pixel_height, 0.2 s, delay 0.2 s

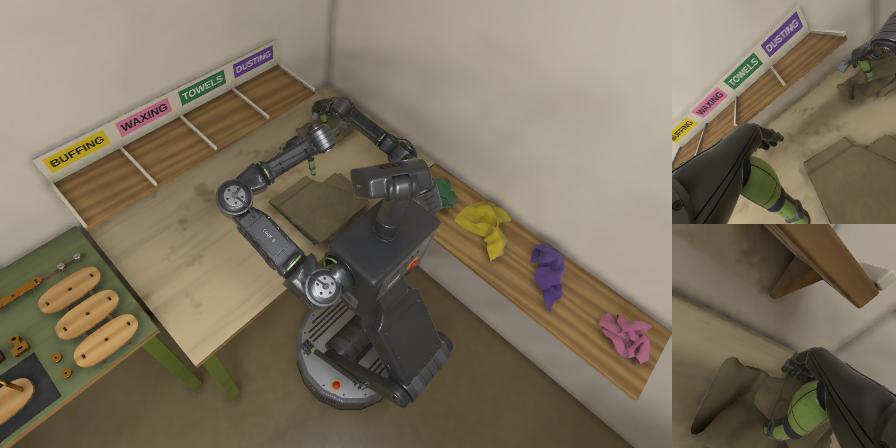R 17 1222 1307, -9 98 16, -47 -18 87, 72, tips 15 3 125, 21 90 126, 4 91 125, -12 92 122, -27 91 109. L -43 1020 893, 0 100 0, 71 0 -71, 96, tips 15 12 123, 21 -106 124, 4 -106 125, -13 -107 122, -28 -104 102. Base. Camera 1318, 6 84 54, 100 -7 0

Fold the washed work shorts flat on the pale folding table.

R318121085500500499501t500500500i500500500m500500500r500500500l500502499 L300161298 B500500500
